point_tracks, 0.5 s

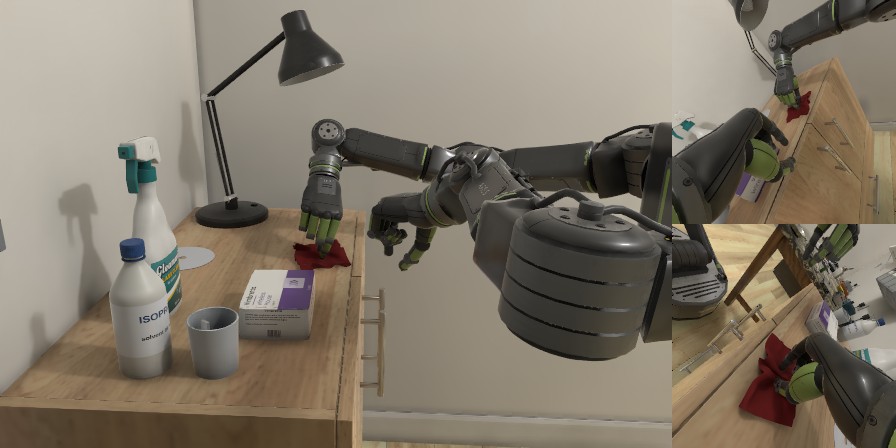R -27 49 1088, -20 94 27, 13 30 -95, 4, tips 14 34 124, 16 62 124, 7 44 74, -9 40 65, -21 39 59. L 91 47 853, -19 81 56, 55 56 -62, 10, tips 15 -29 124, 15 -64 126, 7 -44 74, -10 -40 66, -22 -39 60. Camera 405, 0 -95 -32
0: (333.4, 188.5, 1.056)
1: (320.5, 246.6, 1.099)
2: (321.8, 250.8, 1.077)
3: (0.014, 0.034, 0.124)
4: (0.016, 0.062, 0.124)
5: (0.007, 0.044, 0.074)
6: (-0.009, 0.040, 0.065)
7: (-0.021, 0.039, 0.059)
10: (418.1, 186.8, 0.786)
11: (402.2, 260.1, 0.844)
12: (389.8, 248.1, 0.862)
13: (0.015, -0.029, 0.124)
14: (0.015, -0.064, 0.126)
15: (0.007, -0.044, 0.074)
16: (-0.010, -0.040, 0.066)
17: (-0.022, -0.039, 0.060)

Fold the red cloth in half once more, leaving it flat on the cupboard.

0: (332.7, 190.4, 1.049)
1: (319.7, 246.8, 1.103)
2: (321.2, 254.6, 1.063)
3: (0.016, 0.018, 0.124)
4: (0.015, 0.070, 0.125)
6: (-0.009, 0.040, 0.066)
7: (-0.021, 0.039, 0.060)
10: (417.9, 186.8, 0.786)
11: (402.2, 260.2, 0.844)
12: (389.7, 248.2, 0.862)
13: (0.015, -0.029, 0.125)
